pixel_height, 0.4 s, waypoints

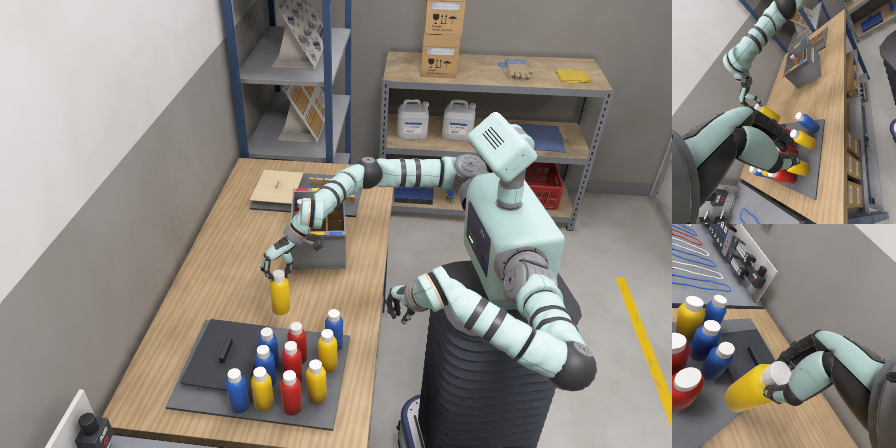R -171 1049 1175, -4 99 -10, -96 -7 -27, 25, tips 12 16 104, 18 54 105, 3 53 105. L 138 966 939, -5 100 4, 60 6 -80, 12, tips 12 -27 105, 17 -52 105, 4 -51 106. Base. Camera 1307, -1 60 80, 100 1 0

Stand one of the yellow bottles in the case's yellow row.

R282243304501507497485t501515497i499490497m500495498 L400315341500500500499t500500500i500500500m500500500 B500500500
